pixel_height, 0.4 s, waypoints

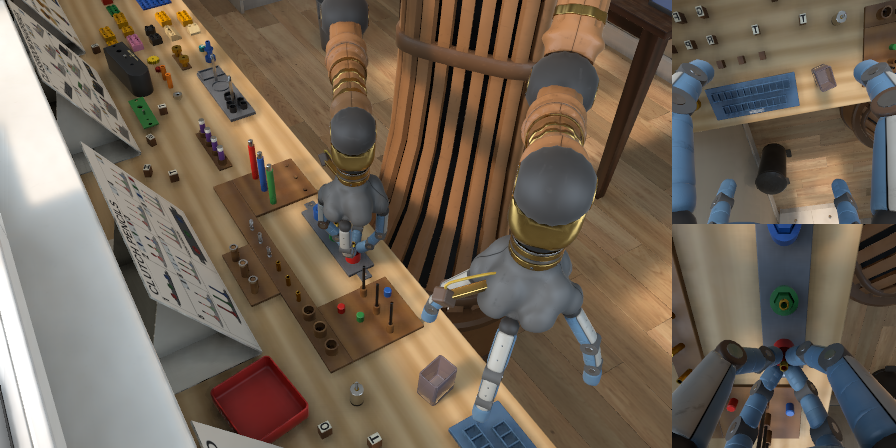R 15 967 882, 0 100 0, 96 0 -27, 11, tips 0 -16 178, 15 1 179, 0 15 178, -15 0 179. L 214 739 493, 0 100 0, -89 0 45, 195, tips 0 110 179, 110 0 179, 0 -110 179, -110 0 179. Camera 1020, -1 72 70, 100 2 0

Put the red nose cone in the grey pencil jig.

R352243051500500500489t500511494i483497490m500484491r518501490 L507341281500500500500
